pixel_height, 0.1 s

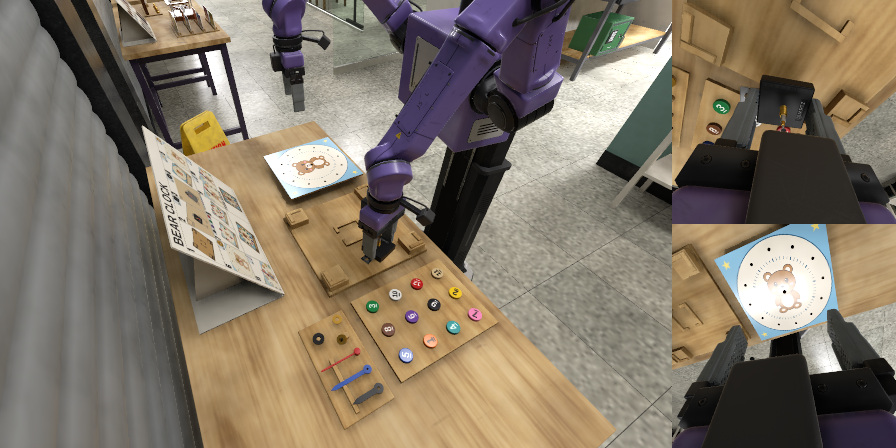R -118 391 836, 0 100 0, -32 0 95, 94. L 88 558 465, 0 100 -1, 69 1 72, 55. Base. Camera 646, -1 73 69, 100 2 0

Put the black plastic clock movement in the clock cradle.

R293097255 L361224086501524499494 B500500500
